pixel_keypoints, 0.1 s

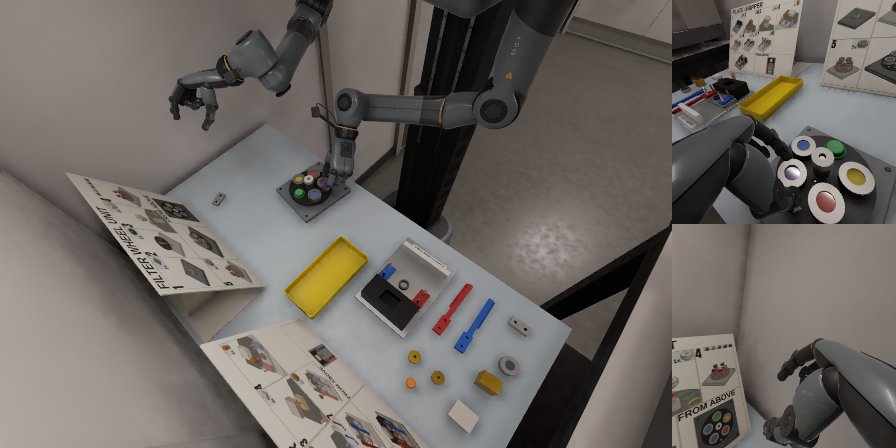R -342 -251 750, -38 76 53, -91 -40 -7, 31, tips 17 14 124, 26 79 125, 6 44 75, -13 40 67. L -27 -123 911, -37 51 77, -18 -86 48, 18, tips 17 -22 123, 26 -69 124, 6 -45 64, -14 -43 56. Camera 1643, -6 -52 -85

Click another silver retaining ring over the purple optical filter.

R364265500366348500347336500t500500500i500499501m500500500r500500499 L506395505490432501491441509t504483496i499516496m500500500r500500500
